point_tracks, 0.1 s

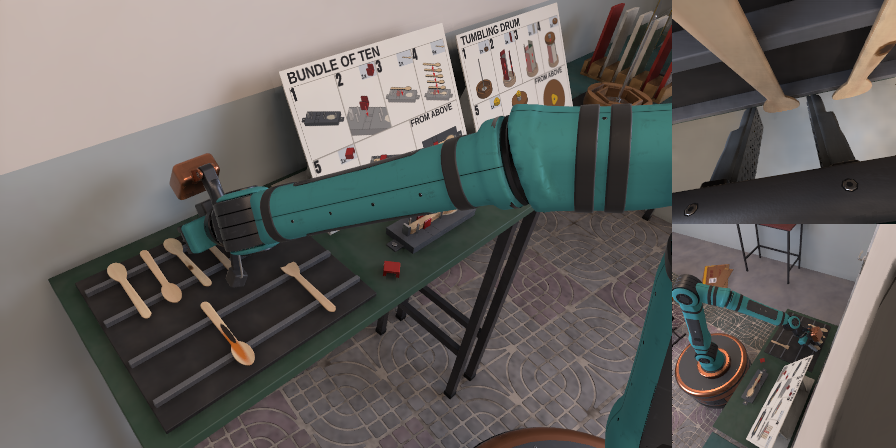R -241 9 882, -54 6 84, -75 40 -52, 37. Camera 618, 4 -75 -65
0: (222.4, 224.2, 0.781)
1: (212.7, 221.8, 0.897)
2: (183.5, 235.1, 0.867)

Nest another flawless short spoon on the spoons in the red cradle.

0: (222.6, 224.3, 0.781)
1: (209.7, 223.4, 0.894)
2: (187.1, 233.7, 0.870)
